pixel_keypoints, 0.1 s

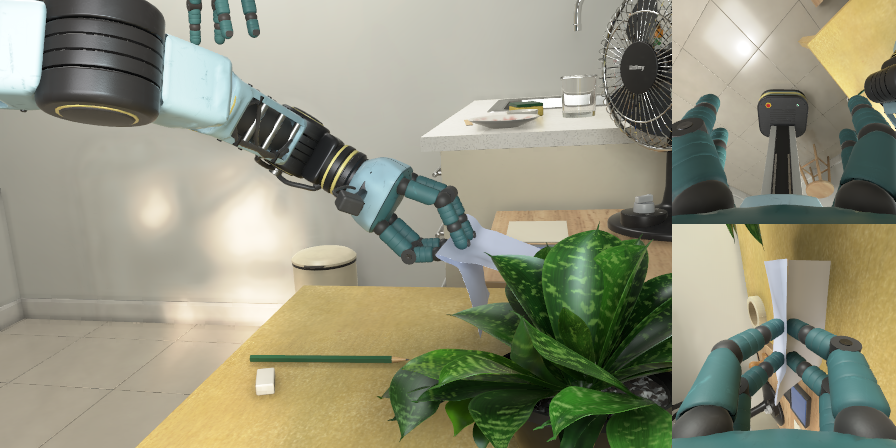R 134 18 780, 84 52 -18, -43 82 37, 0, tips 19 -7 131, 19 9 131, -19 8 131, -19 -7 132. L -156 -265 967, 8 97 21, 48 15 -86, 112, tips 19 66 131, 19 -66 131, -19 -66 131, -19 66 131. Camera 297, -8 -97 -21

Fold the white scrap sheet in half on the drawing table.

R528440500t500515493i500478489m500479489r500521489 L377108500404207500371218500
